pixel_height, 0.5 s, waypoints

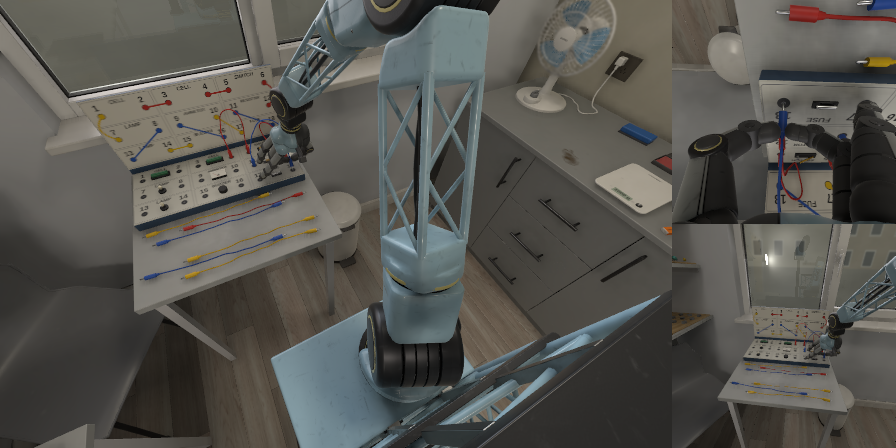R -157 629 746, -17 94 29, -91 -4 -41, 4, tips 0 -16 158, 30 103 173, 0 11 161, -30 95 176. Base. Camera 692, 0 80 60, 100 0 0

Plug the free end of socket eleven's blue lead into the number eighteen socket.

R289160062500500500496t500507496i500504497m500490494r500500500 B500500500
